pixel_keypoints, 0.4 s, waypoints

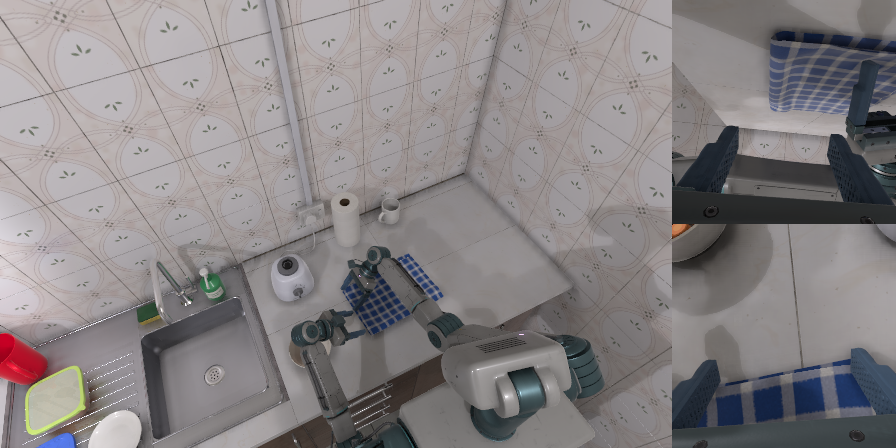R 54 283 1501, -50 80 35, -39 -56 73, 103. L 66 336 1322, 77 0 64, -49 -65 58, 70. Camera 2236, -8 -63 -77

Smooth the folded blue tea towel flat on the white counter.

R537571478527622487512585481 L491655500
